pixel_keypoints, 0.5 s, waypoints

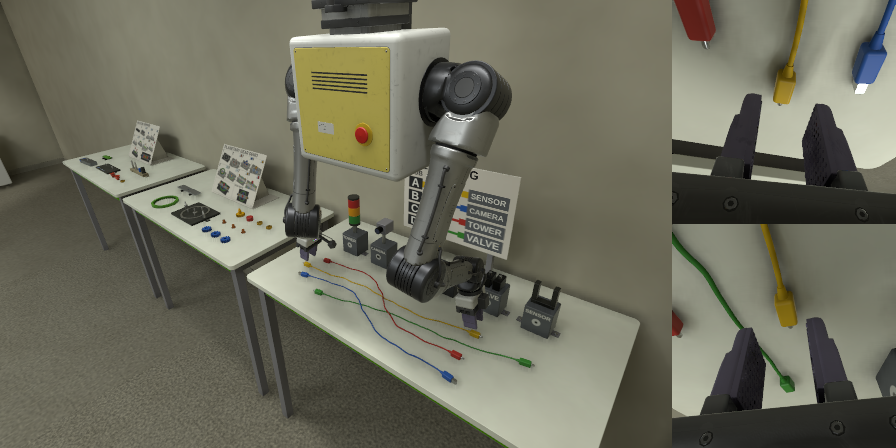R 411 287 1145, 21 92 33, 64 -39 66, 34. L -111 120 1528, -10 82 57, -61 40 -68, 34. Base. Camera 876, -6 -88 -47

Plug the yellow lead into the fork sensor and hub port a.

R628607522630664521637649520 L474522513468562513477553513 B500500500
